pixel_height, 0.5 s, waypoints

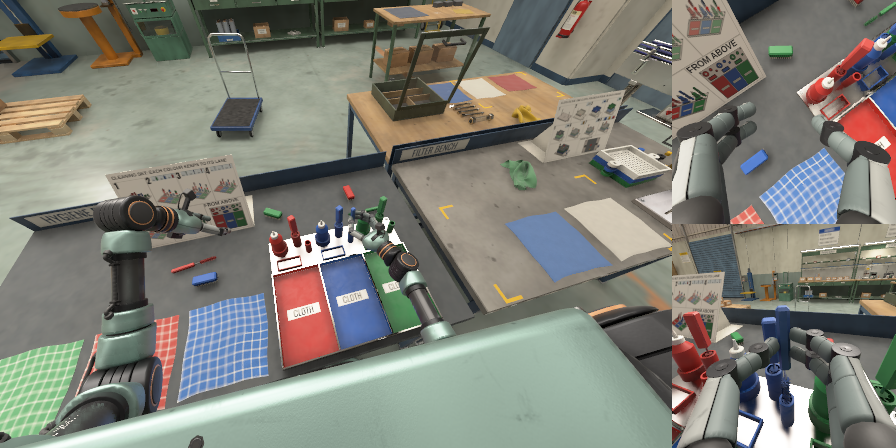R 66 621 476, -57 5 82, 82 -1 57, 9, tips 0 -13 145, 12 13 147, -12 13 146. L -358 541 384, 21 85 49, 92 0 -39, 61, tips 0 40 145, 12 -38 146, -12 -39 146. Base. Head -12 54. Camera 791, 0 81 59, 100 0 0

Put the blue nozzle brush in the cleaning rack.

R353219157500500500491t500510496i500493497m500493497 L214225249500500500501t500500500i500500500m500500500 E500500
